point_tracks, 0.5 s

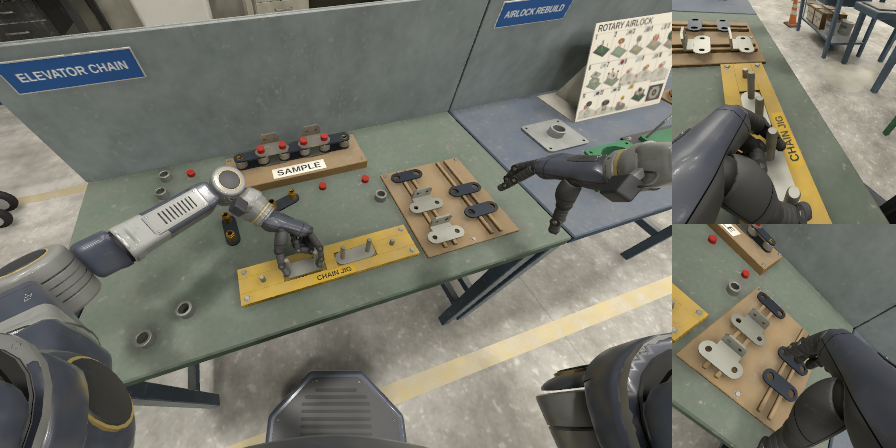R 368 -36 510, 0 58 82, -43 -74 52, 96, tips 15 -12 123, 21 106 124, 4 106 125, -13 107 122, -28 104 102. L -72 95 599, 21 95 22, -95 25 -17, 41, tips 15 -8 124, 15 -82 125, 6 -45 63, -10 -43 56, -22 -42 51. Base. Head 0 54. Camera 1436, 0 -58 -81
0: (573.2, 154.7, 0.412)
1: (553.6, 226.7, 0.479)
2: (504.4, 184.2, 0.540)
3: (0.015, -0.012, 0.123)
4: (0.021, 0.106, 0.124)
5: (0.004, 0.106, 0.125)
6: (-0.013, 0.107, 0.122)
7: (-0.028, 0.104, 0.102)
10: (289.8, 213.8, 0.573)
11: (289.6, 268.9, 0.593)
12: (315.9, 261.6, 0.604)
13: (0.015, -0.008, 0.124)
14: (0.015, -0.082, 0.125)
15: (0.006, -0.045, 0.063)
16: (-0.010, -0.043, 0.056)
17: (-0.022, -0.042, 0.051)
base: (0.000, 0.000, 0.000)
head: (0.000, 0.948)

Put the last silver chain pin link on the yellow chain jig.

10: (290.5, 216.9, 0.581)
11: (293.5, 270.2, 0.603)
12: (312.9, 264.7, 0.611)
13: (0.016, -0.018, 0.124)
14: (0.015, -0.073, 0.125)
17: (-0.021, -0.041, 0.052)
